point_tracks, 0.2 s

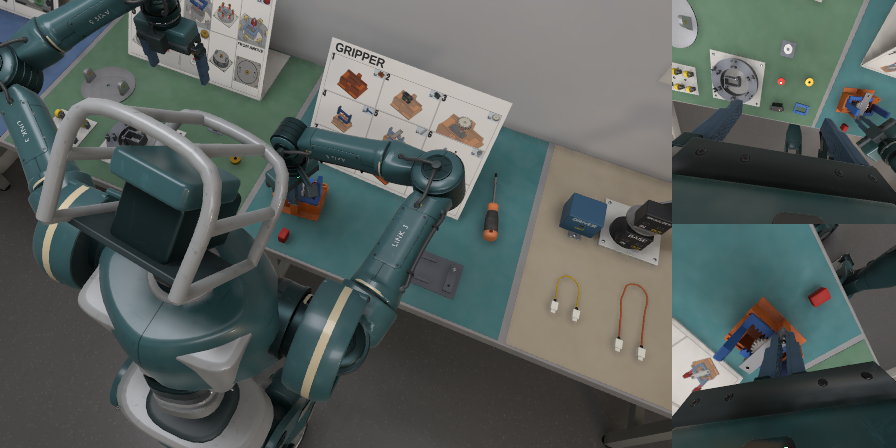R -96 -64 1134, -4 49 87, -72 59 -36, 8. L -325 -321 1030, -5 49 87, 92 36 -15, 110. Base. Camera 1040, 4 -48 -87
0: (291.1, 163.8, 1.029)
1: (297.5, 191.5, 1.139)
2: (288.4, 198.4, 1.129)
10: (163.3, 18.5, 0.925)
11: (205.6, 77.7, 1.020)
12: (150.8, 58.0, 1.040)
base: (0.000, 0.000, 0.000)

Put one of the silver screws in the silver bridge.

0: (291.6, 164.9, 1.033)
1: (296.7, 193.3, 1.141)
2: (290.1, 198.3, 1.134)
10: (163.3, 18.5, 0.925)
11: (205.6, 77.7, 1.020)
12: (150.9, 58.0, 1.040)
